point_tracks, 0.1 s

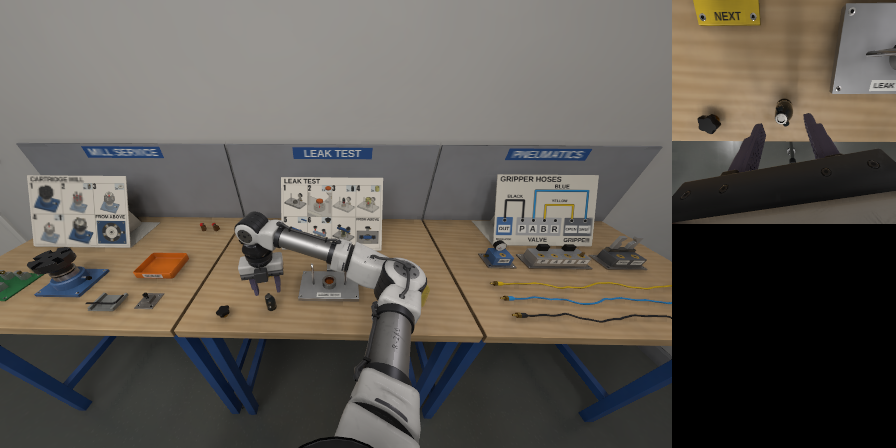R -205 194 670, -1 83 56, 98 -10 18, 52. Base. Head 0 34. Camera 619, 0 -82 -57
0: (259.5, 258.5, 0.602)
1: (254.1, 289.9, 0.664)
2: (278.9, 286.1, 0.677)
base: (0.000, 0.000, 0.000)
head: (0.000, 0.602)

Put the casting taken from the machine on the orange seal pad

0: (261.6, 264.4, 0.616)
1: (256.1, 294.6, 0.678)
2: (280.3, 290.8, 0.690)
